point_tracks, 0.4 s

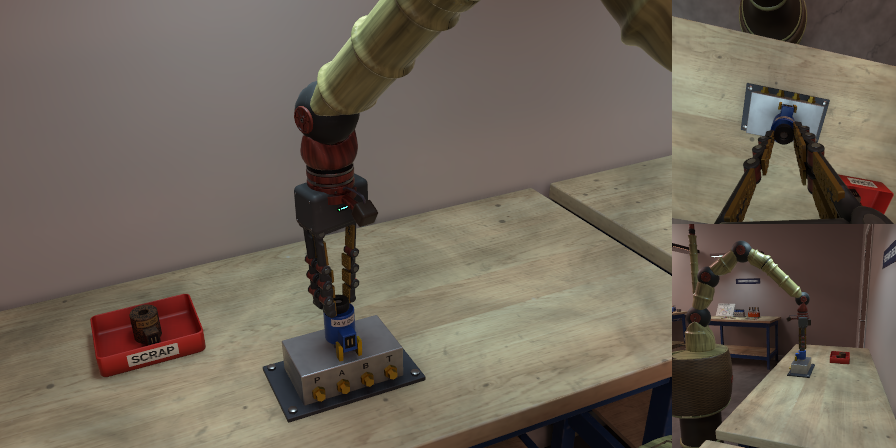R 1 101 1045, 4 88 48, -81 31 -49, 30. Camera 720, -5 -89 -46
0: (331.7, 219.8, 0.987)
1: (349.4, 286.4, 1.057)
2: (321.3, 298.7, 1.032)

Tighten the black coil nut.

0: (334.1, 220.7, 0.986)
1: (351.6, 296.0, 1.035)
2: (325.4, 292.9, 1.046)
